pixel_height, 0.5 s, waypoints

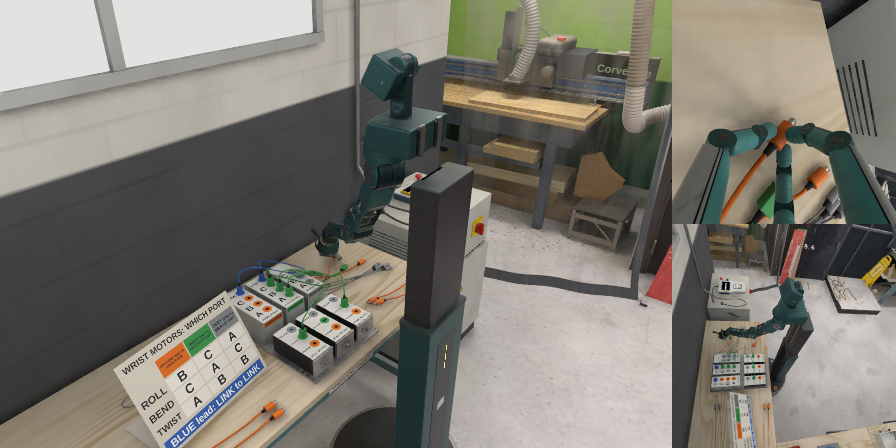R -31 1215 1943, 28 76 58, 95 -32 -4, 15, tips 0 -19 152, 9 5 149, -15 9 152. Base. Camera 1252, -1 48 88, 100 2 0

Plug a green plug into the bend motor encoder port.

R334253033500500500485t500506497i500500500m507496497 B500500500
